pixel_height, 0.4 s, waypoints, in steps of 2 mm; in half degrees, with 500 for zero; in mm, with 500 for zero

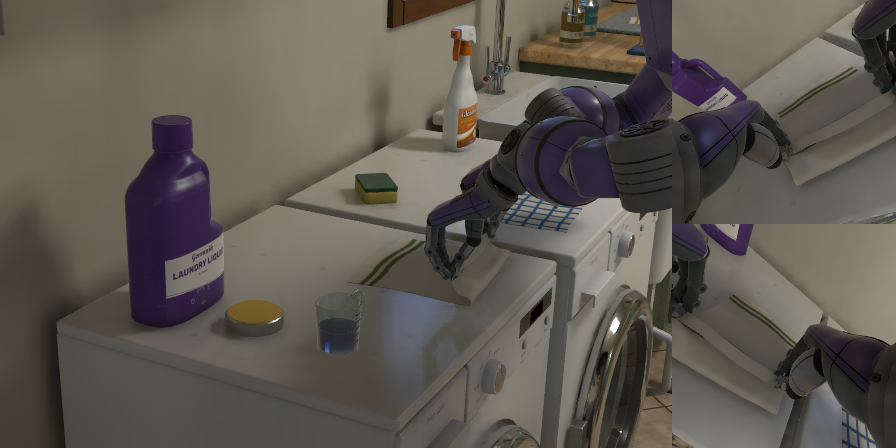R 250 642 1720, 4 100 -1, -92 4 38, 0, tips 15 36 123, 21 47 124, 5 46 125, -13 47 122. L 185 641 1560, -1 100 1, 92 1 -39, 0, tips 19 -46 122, 21 -58 126, 5 -49 123, -12 -49 122. Camera 1545, 0 35 94, 100 -1 0

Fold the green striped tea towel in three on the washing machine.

R471242439503500506500t506536481i496477487m501490494 L440279439500500500500t502470481i499527487m500506497r500500500
